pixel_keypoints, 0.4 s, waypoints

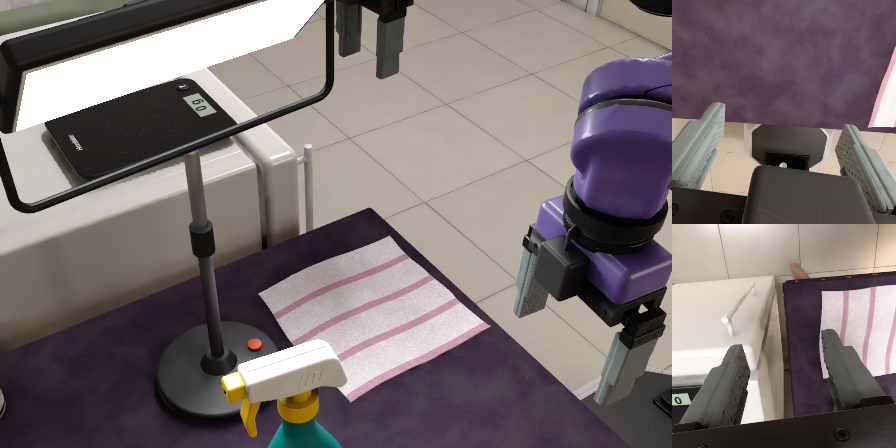R 39 -203 965, 0 77 63, 62 50 -61, 60. L 192 96 659, -3 77 64, -45 -58 68, 94. Camera 1448, 0 -77 -63

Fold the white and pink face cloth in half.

R518185503499318485534330522 L819556456744628475773803463
